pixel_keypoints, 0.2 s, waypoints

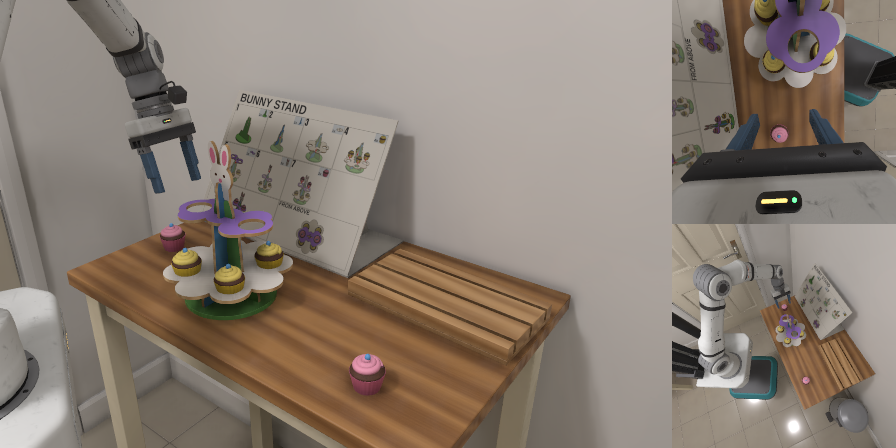R -291 -80 1084, 23 94 24, -61 33 -72, 72. Base. Camera 553, 0 -91 -42

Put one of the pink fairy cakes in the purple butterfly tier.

R319362535355444538317466541 B500500500
